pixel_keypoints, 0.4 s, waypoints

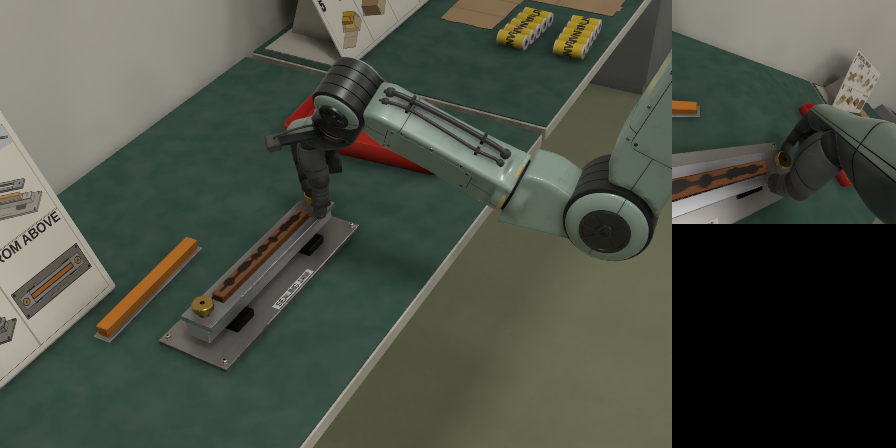R -33 -43 1401, 3 80 60, -30 -57 77, 26, tips 19 25 149, 20 87 150, 8 52 89, -13 49 80. Camera 1737, -4 -79 -61

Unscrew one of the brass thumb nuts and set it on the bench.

R473350500477470498476440501t500500500i500500500m500500500r500500500
